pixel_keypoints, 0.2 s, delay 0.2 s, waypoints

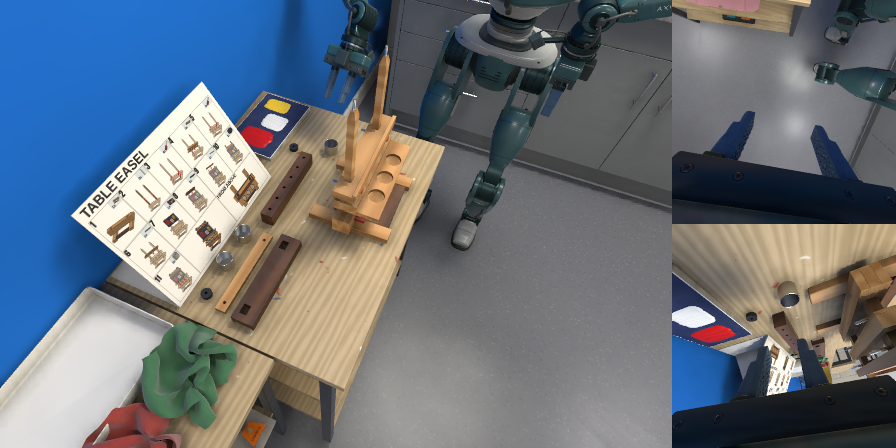R -3 -339 1181, -35 90 26, 85 42 -31, 33. L 488 -280 1005, -2 58 82, 49 -71 51, 70. Base. Camera 921, 1 -57 -82

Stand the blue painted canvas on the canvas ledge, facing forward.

R509241501485303508501313494 L737245500718298500708332500 B500500500
